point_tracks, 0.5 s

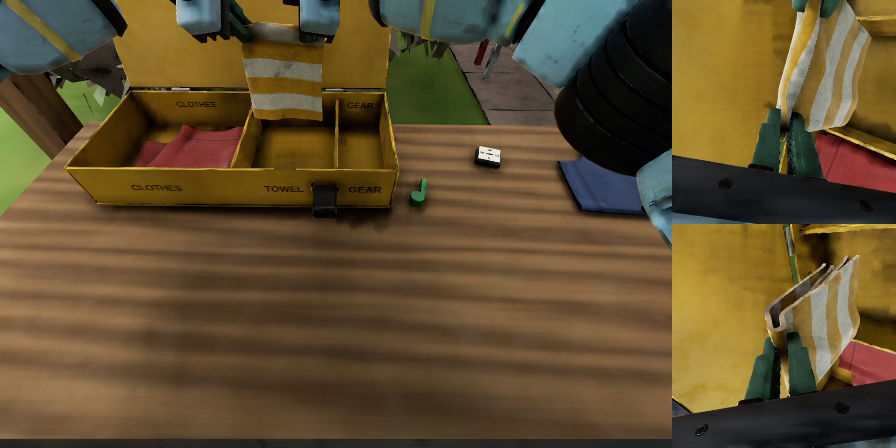R -47 -313 478, -24 -7 97, 0 100 7, 9. L -150 -315 481, 24 -7 97, -1 100 7, 8. Base. Head 0 52. Camera 437, 0 -62 -79
0: (320.8, -26.3, 0.362)
1: (306.1, 19.7, 0.477)
2: (306.2, 38.4, 0.479)
10: (189.7, -26.2, 0.365)
11: (242.8, 38.0, 0.482)
12: (242.6, 19.7, 0.480)
base: (0.000, 0.000, 0.000)
head: (0.001, 0.906)

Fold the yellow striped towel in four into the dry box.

0: (322.8, 15.9, 0.432)
1: (310.0, 45.9, 0.547)
2: (310.1, 60.2, 0.549)
10: (213.7, 15.6, 0.435)
11: (255.0, 59.8, 0.552)
12: (254.7, 45.8, 0.549)
